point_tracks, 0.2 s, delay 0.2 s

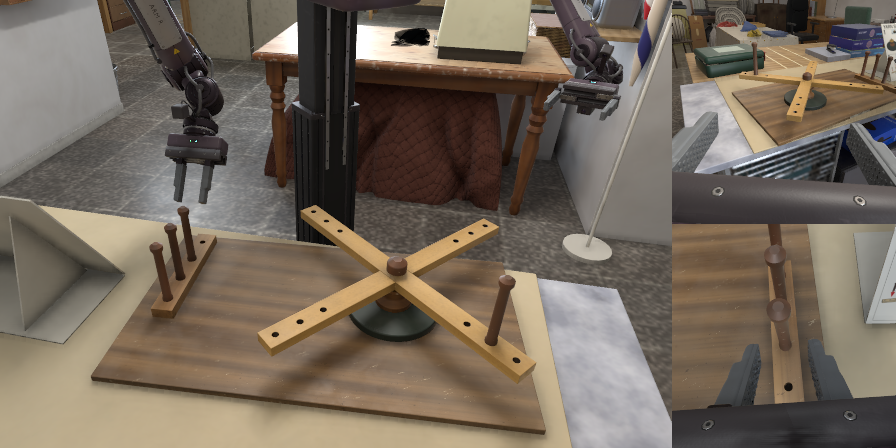R -288 -54 967, -10 99 -14, -99 -8 10, 40. L 536 -257 1094, -63 52 -58, -77 -31 56, 110. Base. Camera 645, 2 -83 -55
0: (198.1, 137.4, 0.983)
1: (204.4, 196.8, 0.964)
2: (175.3, 194.4, 0.969)
10: (591.5, 89.3, 1.163)
11: (544.8, 103.4, 1.130)
12: (605.4, 113.7, 1.057)
base: (0.000, 0.000, 0.000)

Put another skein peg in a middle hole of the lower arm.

0: (193.9, 158.1, 0.967)
1: (200.3, 218.9, 0.948)
2: (170.7, 216.3, 0.953)
10: (591.5, 89.3, 1.164)
11: (544.8, 103.4, 1.130)
12: (605.4, 113.7, 1.057)
